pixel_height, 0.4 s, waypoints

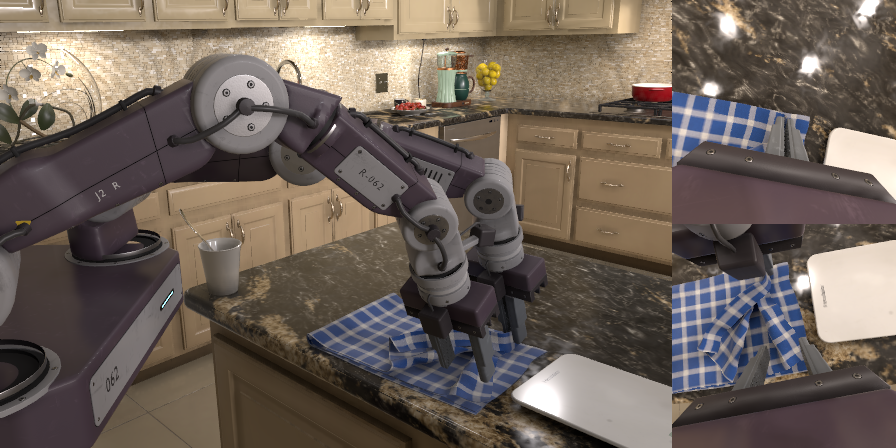R 166 435 781, 27 91 32, 76 0 -65, 50. L 266 450 903, 25 94 24, 69 0 -72, 4. Camera 480, -1 28 96, 100 3 0

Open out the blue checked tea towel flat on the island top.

R463376019500487499499 L514331028500500500496
